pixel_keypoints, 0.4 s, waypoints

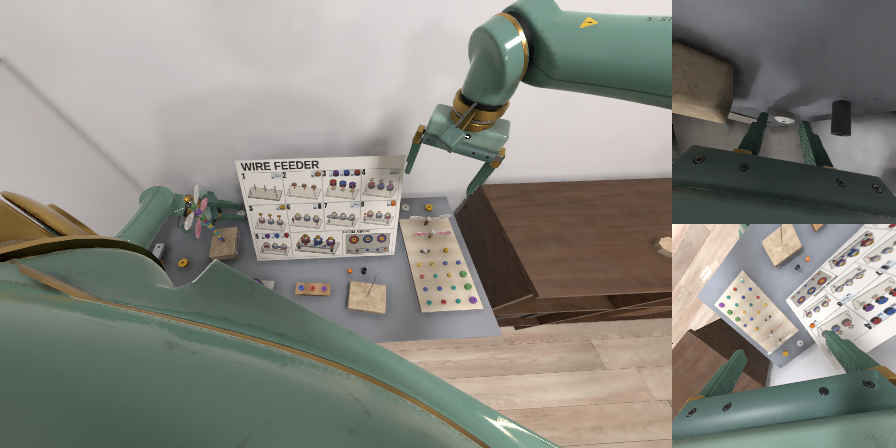R 203 -93 436, 0 54 84, -89 -38 24, 110. L -336 -41 765, 70 8 71, -40 -77 49, 44. Base. Head 27 57. Camera 641, 0 -54 -84

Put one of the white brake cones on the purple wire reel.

R633342499 L362475503401477490402485516 B500500500
